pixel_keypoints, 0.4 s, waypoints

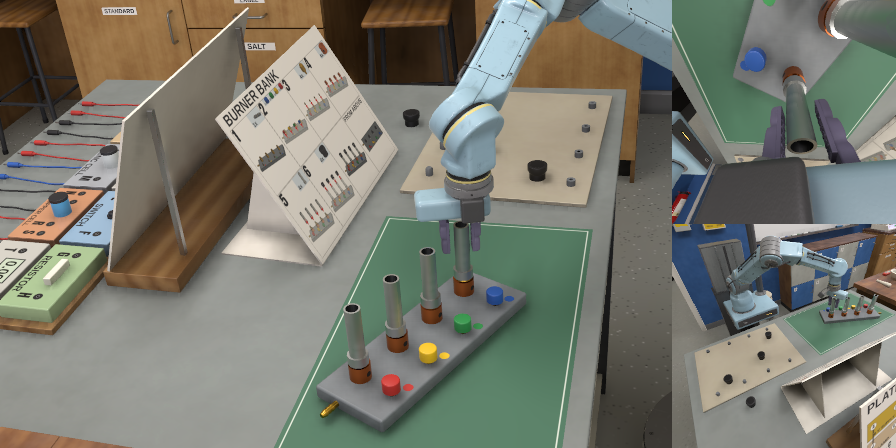R 200 26 1362, 11 85 52, -99 9 6, 31. Base. Camera 860, -11 -85 -52

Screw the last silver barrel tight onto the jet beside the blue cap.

R628416504646514511617531497 B500500500
